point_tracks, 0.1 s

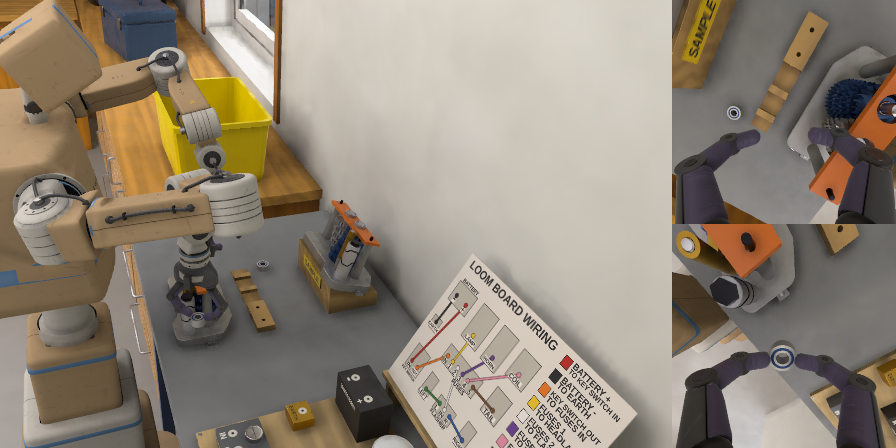R -289 198 1344, -6 85 52, 96 18 -20, 25, tips 0 -22 131, 0 19 131. L -264 49 1577, 11 88 45, -59 43 -69, 50, tips 0 33 131, 0 -33 132. Base. Camera 1865, 7 -86 -51
0: (194.8, 270.7, 1.282)
1: (188.3, 314.7, 1.348)
2: (207.8, 319.2, 1.340)
3: (0.000, -0.022, 0.131)
4: (0.000, 0.019, 0.131)
10: (218.9, 198.9, 1.522)
11: (218.4, 249.0, 1.553)
12: (238.2, 236.4, 1.601)
13: (0.000, 0.033, 0.131)
14: (0.000, -0.033, 0.132)
base: (0.000, 0.000, 0.000)

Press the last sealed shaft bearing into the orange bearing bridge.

0: (195.0, 248.4, 1.313)
1: (191.7, 293.0, 1.379)
2: (204.5, 295.9, 1.373)
3: (0.000, -0.006, 0.122)
4: (0.000, -0.005, 0.117)
10: (226.4, 200.6, 1.549)
11: (228.6, 250.1, 1.578)
12: (244.7, 236.4, 1.631)
13: (0.000, 0.033, 0.132)
14: (0.000, -0.034, 0.132)
